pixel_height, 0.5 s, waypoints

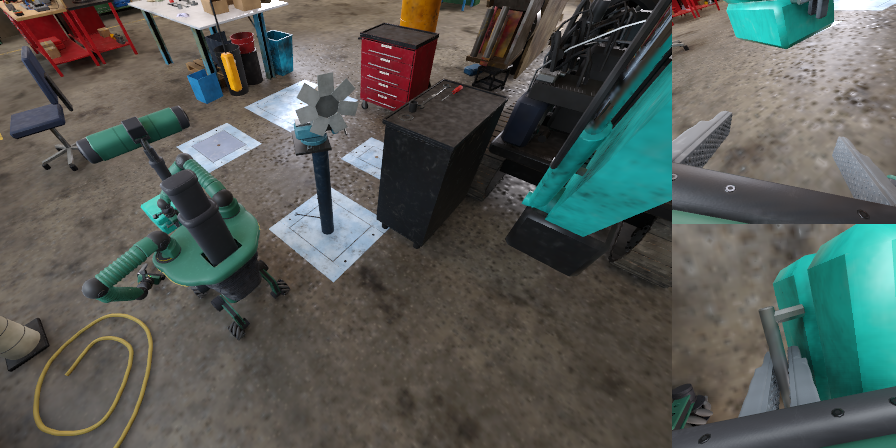R -1164 1426 1256, -23 96 18, -73 -29 61, 11. L -1196 1473 941, -23 40 89, 91 40 6, 110. Base. Camera 1703, -3 76 65, 100 4 0

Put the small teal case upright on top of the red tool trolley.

R175223282504500504489 L156266231500500500500 B665500476
